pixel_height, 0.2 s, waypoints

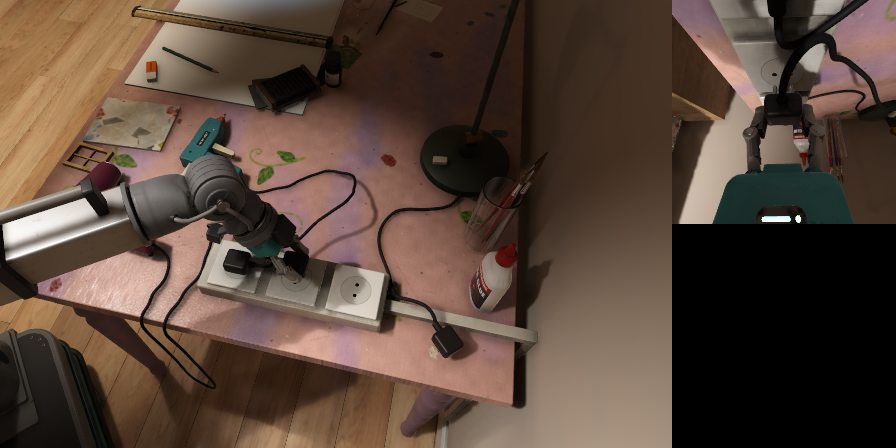R -53 666 348, 50 86 -11, 20 1 98, 35. Camera 761, 1 85 53, 100 -1 0

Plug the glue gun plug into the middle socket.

R297269074500500500466
